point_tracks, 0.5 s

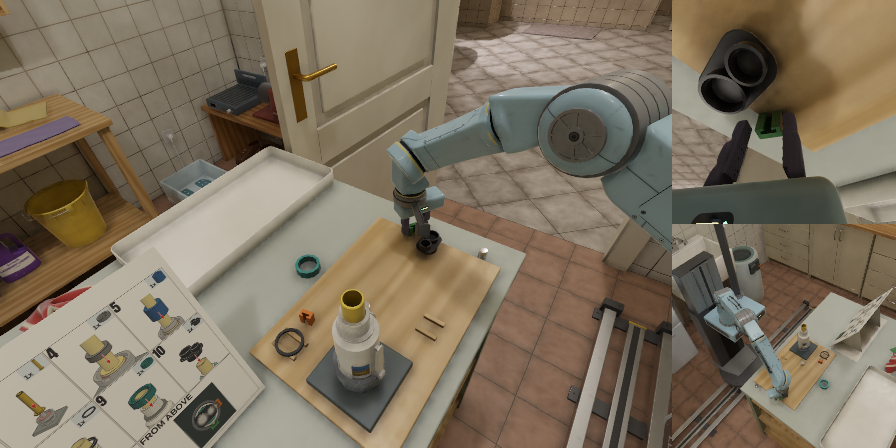R 164 11 806, 9 73 68, -93 30 -20, 38. Camera 603, -9 -73 -68
0: (409.1, 186.2, 0.725)
1: (417.6, 224.1, 0.812)
2: (395.0, 231.7, 0.801)

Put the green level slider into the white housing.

0: (409.2, 186.3, 0.725)
1: (410.4, 226.5, 0.808)
2: (402.6, 229.2, 0.804)
